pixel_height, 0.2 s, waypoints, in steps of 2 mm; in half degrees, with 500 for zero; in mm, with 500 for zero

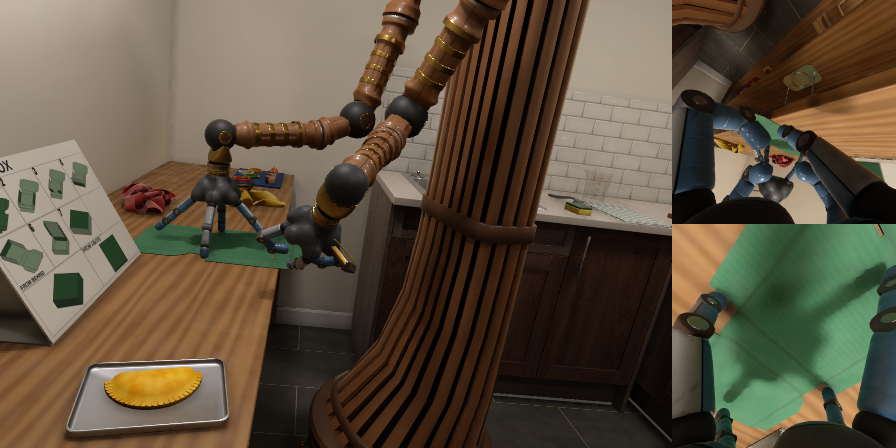R -281 442 1246, -1 100 0, 3 0 -100, 195, tips 0 -110 179, 146 0 158, 0 110 179, -146 0 157. L -50 396 1020, -32 79 52, 2 56 -83, 15, tips 0 0 178, 34 0 132, 0 -34 132, -34 0 132. Camera 1297, 4 28 96, 99 -13 0

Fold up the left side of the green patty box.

R219239426500500499500t500501501i500500501m501498501r500500500 L291261450500500500501t500500500i499500501m500500500r500500500
